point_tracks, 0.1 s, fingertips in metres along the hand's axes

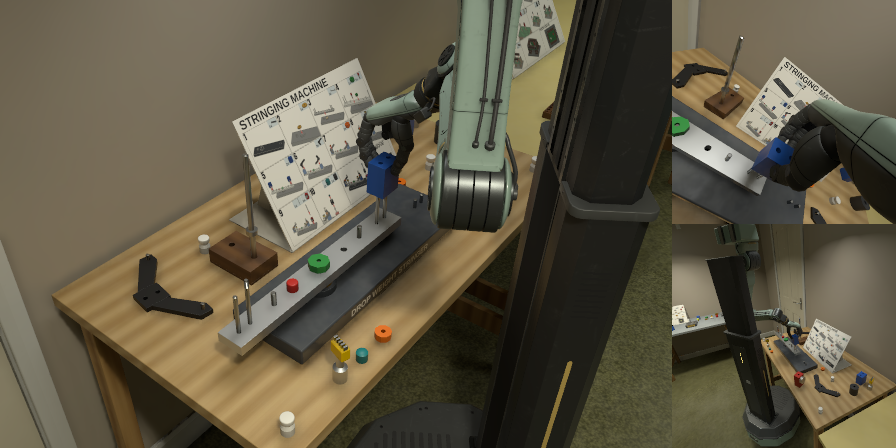R 93 -120 1297, -5 80 60, -78 -41 47, 34, tips 19 29 149, 31 81 150, 8 82 149, -14 51 67. Base. Camera 895, 1 -81 -59
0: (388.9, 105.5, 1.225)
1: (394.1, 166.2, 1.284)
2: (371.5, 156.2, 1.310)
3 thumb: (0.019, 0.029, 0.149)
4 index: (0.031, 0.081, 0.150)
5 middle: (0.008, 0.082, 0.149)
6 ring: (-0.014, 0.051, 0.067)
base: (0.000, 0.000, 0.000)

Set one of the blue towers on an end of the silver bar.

0: (388.9, 107.6, 1.227)
1: (390.9, 166.8, 1.290)
2: (374.6, 159.5, 1.308)
3 thumb: (0.023, 0.062, 0.138)
4 index: (0.029, 0.064, 0.145)
5 middle: (0.007, 0.067, 0.144)
6 ring: (-0.013, 0.051, 0.067)
